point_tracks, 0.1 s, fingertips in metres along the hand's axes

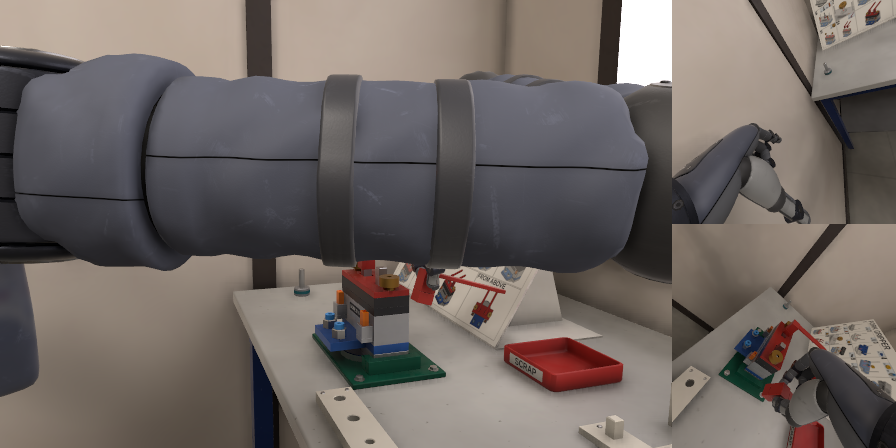R 113 63 688, 6 98 17, -27 -15 95, 5, tips 15 34 124, 16 62 125, 6 45 63, -10 42 56, -22 42 51. L -488 -21 995, 0 99 14, -60 12 -79, 72, tips 15 12 123, 16 -105 124, 6 -44 74, -10 -40 66, -21 -39 60. Base. Camera 308, 0 -99 -15
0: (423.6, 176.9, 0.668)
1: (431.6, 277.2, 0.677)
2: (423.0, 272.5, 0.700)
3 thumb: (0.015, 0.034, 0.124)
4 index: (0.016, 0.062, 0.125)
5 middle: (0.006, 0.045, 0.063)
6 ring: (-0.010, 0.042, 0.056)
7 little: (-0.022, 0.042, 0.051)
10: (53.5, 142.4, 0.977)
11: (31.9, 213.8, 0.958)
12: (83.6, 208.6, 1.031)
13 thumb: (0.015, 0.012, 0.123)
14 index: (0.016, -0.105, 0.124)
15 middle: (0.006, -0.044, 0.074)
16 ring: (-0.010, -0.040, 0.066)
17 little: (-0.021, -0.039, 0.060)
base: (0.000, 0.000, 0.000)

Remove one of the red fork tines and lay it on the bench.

0: (431.7, 204.0, 0.665)
1: (435.8, 304.4, 0.675)
2: (428.8, 299.8, 0.694)
3 thumb: (0.019, 0.065, 0.109)
4 index: (0.021, 0.031, 0.110)
5 middle: (0.006, 0.044, 0.064)
6 ring: (-0.011, 0.042, 0.057)
7 little: (-0.021, 0.041, 0.052)
10: (53.4, 142.4, 0.977)
11: (31.8, 213.8, 0.958)
12: (83.4, 208.6, 1.031)
14 index: (0.016, -0.106, 0.124)
